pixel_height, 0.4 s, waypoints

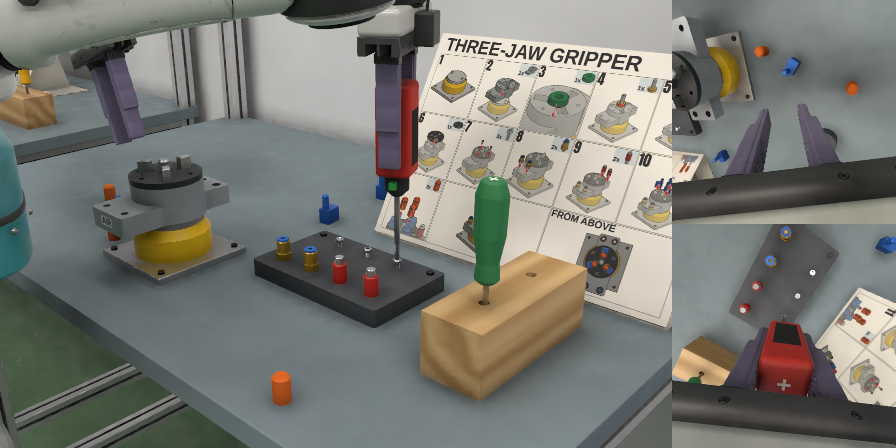R 63 245 842, 0 100 0, 36 0 93, 42. L -324 286 1119, 24 94 -24, -66 35 67, 36. Base. Camera 414, -1 37 93, 100 3 0

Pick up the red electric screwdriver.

R395152168500500500490 L128132128 B500500500
